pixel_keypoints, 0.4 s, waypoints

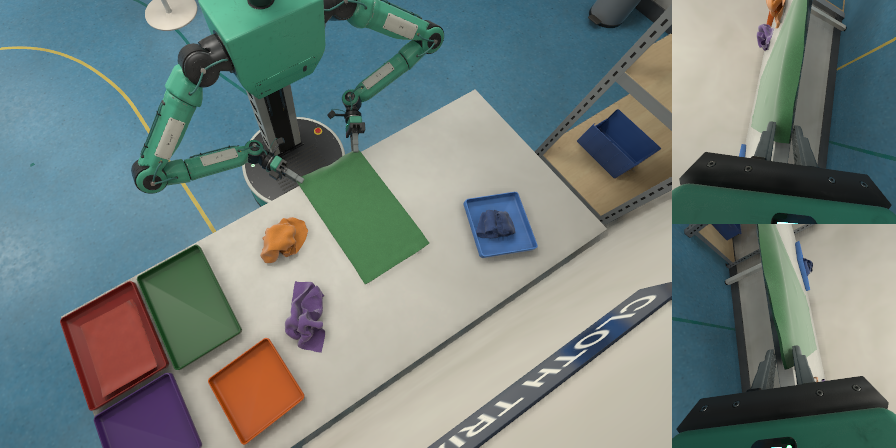R -137 -165 1389, 85 53 4, 12 -12 -98, 25. L 75 -290 1432, 5 99 -12, -13 13 98, 25. Base. Camera 2015, -1 -35 -94

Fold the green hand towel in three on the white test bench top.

R436407493463433488463430500 L516343494517388488518385500 B500500500
